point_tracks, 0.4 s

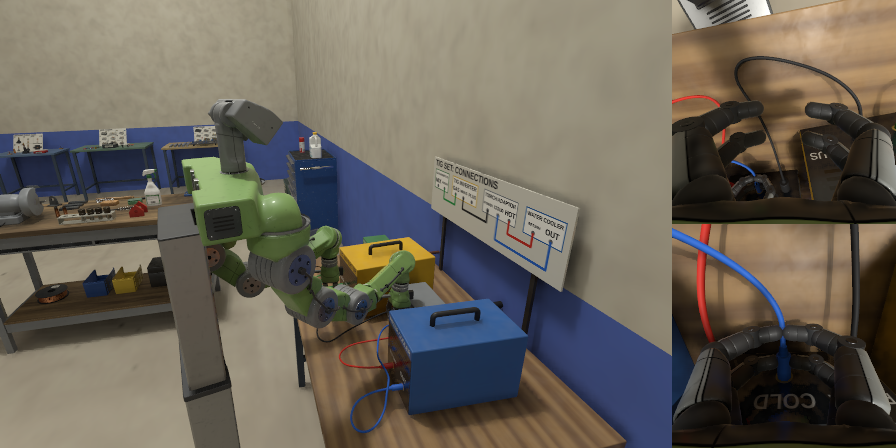R 226 370 1372, -1 94 34, -20 -33 92, 0, tips 18 -8 132, 18 7 131, -18 12 130, -18 -14 130. L -19 286 1403, 3 94 35, -5 -34 94, 40, tips 18 28 131, 18 -28 131, -18 -28 131, -18 28 131. Base. Camera 877, -2 -94 -35
0: (398.2, 294.5, 1.332)
1: (396.9, 324.4, 1.363)
2: (395.0, 321.3, 1.382)
3: (0.018, -0.008, 0.132)
4: (0.018, 0.007, 0.131)
5: (-0.018, 0.012, 0.130)
6: (-0.018, -0.014, 0.130)
10: (328.9, 270.2, 1.361)
11: (329.7, 294.4, 1.431)
12: (330.2, 302.9, 1.374)
13: (0.018, 0.028, 0.131)
14: (0.018, -0.028, 0.131)
15: (-0.018, -0.028, 0.131)
16: (-0.018, 0.028, 0.131)
base: (0.000, 0.000, 0.000)

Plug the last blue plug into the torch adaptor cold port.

0: (398.3, 294.7, 1.332)
1: (397.2, 324.6, 1.363)
2: (395.3, 321.4, 1.382)
3: (0.018, 0.013, 0.114)
4: (0.018, -0.024, 0.104)
5: (-0.018, -0.015, 0.108)
6: (-0.018, 0.015, 0.108)
10: (329.7, 270.3, 1.363)
11: (330.4, 294.5, 1.432)
12: (330.9, 303.0, 1.376)
